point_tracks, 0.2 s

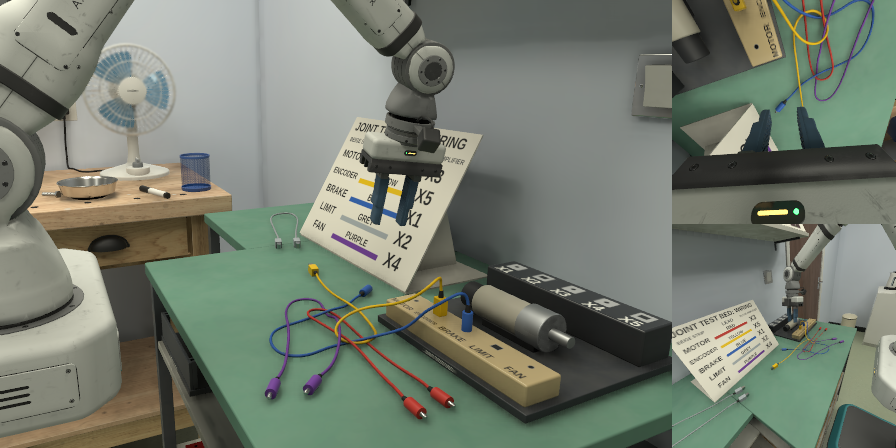R 80 -12 883, -17 91 38, -95 -5 -31, 31. Base. Camera 372, 1 -97 -26
0: (405.2, 138.0, 0.837)
1: (403.7, 215.7, 0.891)
2: (372.6, 214.0, 0.875)
base: (0.000, 0.000, 0.000)

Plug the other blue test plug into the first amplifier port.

0: (405.0, 156.1, 0.820)
1: (396.1, 223.3, 0.899)
2: (364.6, 220.0, 0.886)
